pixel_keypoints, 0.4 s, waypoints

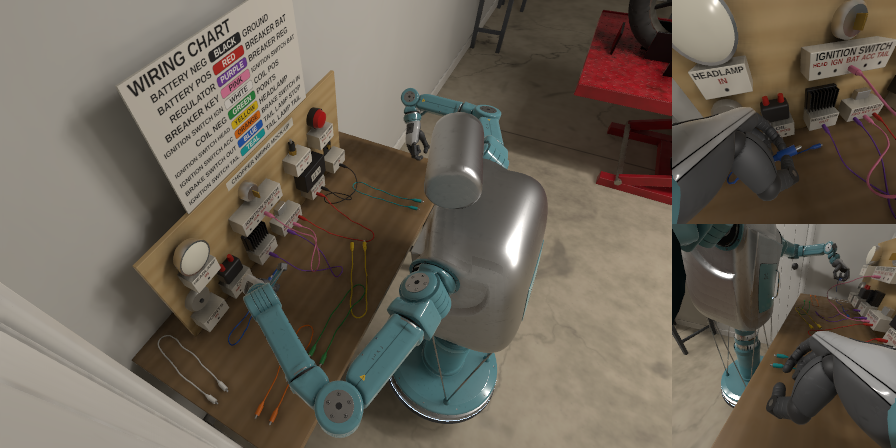R 335 -255 1469, 53 74 41, -56 67 -49, 10, tips 18 29 107, 18 65 108, 7 43 74. L -188 170 1095, 35 14 92, 91 19 -38, 2, tips 18 -34 106, 19 -57 108, 6 -45 65. Base. Camera 1927, -6 -62 -78

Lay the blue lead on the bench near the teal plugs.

R572359500587396498586401502t500500500i500500500m500501499 L400574426430577433426577431t500497499i500503499m500501499
